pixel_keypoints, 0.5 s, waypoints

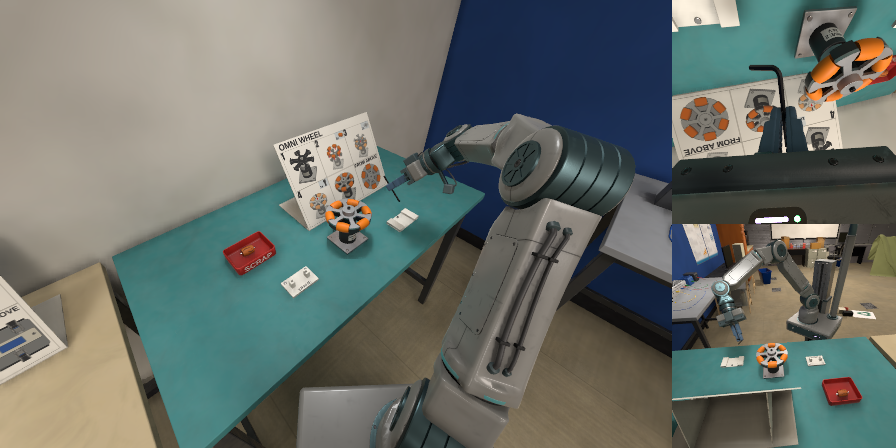R 170 -116 778, -63 37 69, -59 36 -72, 4. Base. Head -2 43. Camera 621, 0 -73 -68

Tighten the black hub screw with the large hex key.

R566415498529437472527433482 E500500
